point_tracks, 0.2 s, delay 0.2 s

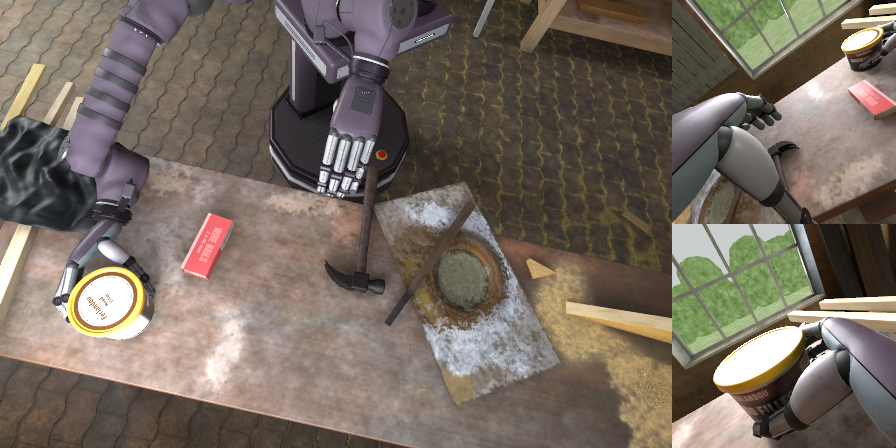R -383 139 687, 42 90 8, -76 40 -51, 97, tips 16 -9 141, 21 104 140, 4 101 140, -13 95 136, -27 99 121. L -6 -117 699, -21 54 82, 17 -80 57, 114, tips 16 34 133, 21 -118 135, 4 -118 135, -13 -119 131, -29 -120 112. Camera 757, 10 -42 -90
0: (85.9, 240.7, 0.677)
1: (151.2, 285.8, 0.717)
2: (82.2, 319.2, 0.657)
3: (0.016, -0.009, 0.141)
4: (0.021, 0.104, 0.140)
5: (0.004, 0.101, 0.140)
6: (-0.013, 0.095, 0.136)
7: (-0.027, 0.099, 0.121)
10: (347.8, 105.7, 0.601)
11: (338.2, 132.9, 0.737)
12: (324.8, 185.8, 0.661)
13: (0.016, 0.034, 0.133)
14: (0.021, -0.118, 0.135)
15: (0.004, -0.118, 0.135)
16: (-0.013, -0.119, 0.131)
17: (-0.029, -0.120, 0.112)

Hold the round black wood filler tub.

0: (82.9, 239.0, 0.665)
1: (145.2, 286.9, 0.701)
2: (83.9, 316.4, 0.650)
3: (0.016, 0.022, 0.142)
4: (0.021, 0.082, 0.141)
5: (0.004, 0.090, 0.140)
6: (-0.012, 0.095, 0.136)
10: (347.7, 105.8, 0.601)
11: (338.1, 133.0, 0.737)
12: (324.7, 185.8, 0.661)
13: (0.015, 0.034, 0.133)
14: (0.021, -0.118, 0.136)
15: (0.004, -0.119, 0.135)
